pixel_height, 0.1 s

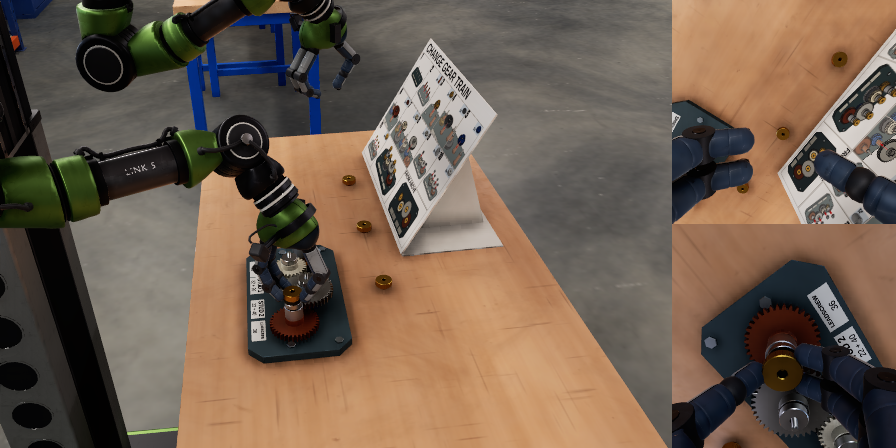R -78 613 787, 0 100 0, -92 0 38, 19, tips 0 -21 145, 12 16 146, -12 14 146. L -29 447 1157, 0 100 0, 80 0 61, 38, tips 0 28 130, 12 -27 130, -12 -27 131. Base. Camera 698, -1 53 85, 100 2 0

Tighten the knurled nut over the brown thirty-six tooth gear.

R292289086500553499485t500509497i500493498m500495498 L324092251500500500499t500500500i500500500m500500500 B500500500
